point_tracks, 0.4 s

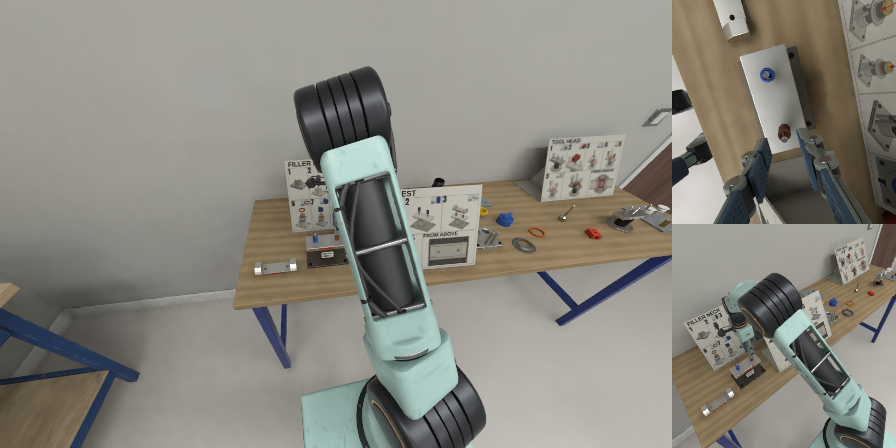R 4 4 783, 0 73 68, -13 -68 72, 34. Base. Head -12 43. Camera 696, 0 -73 -68
0: (336.3, 196.3, 0.701)
1: (337.2, 229.6, 0.763)
2: (335.1, 219.1, 0.802)
base: (0.000, 0.000, 0.000)
head: (-0.202, 0.751)

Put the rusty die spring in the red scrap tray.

0: (336.0, 202.7, 0.718)
1: (336.9, 234.7, 0.781)
2: (334.9, 224.2, 0.820)
